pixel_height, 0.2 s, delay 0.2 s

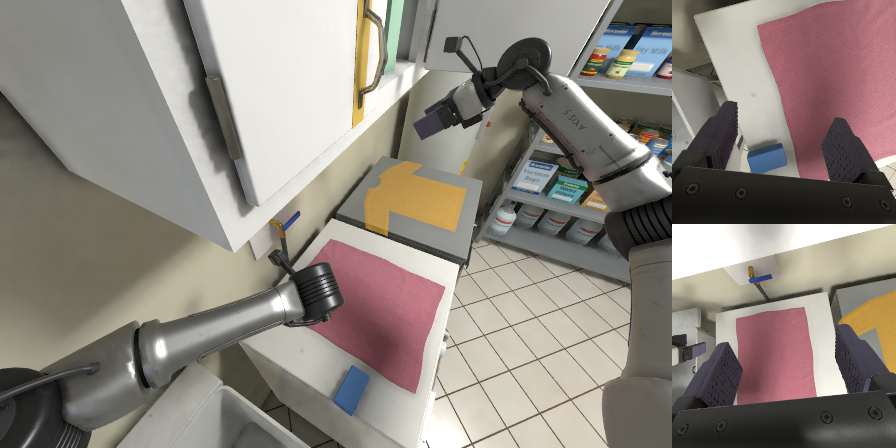R 200 217 543, -68 66 32, 47 5 88, 90. L -64 507 279, -19 90 40, 82 -8 57, 81. Base. Head -36 44. Camera 762, 0 70 72, 100 0 0

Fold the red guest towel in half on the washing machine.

R410158452495502495500 L293286255500500500496
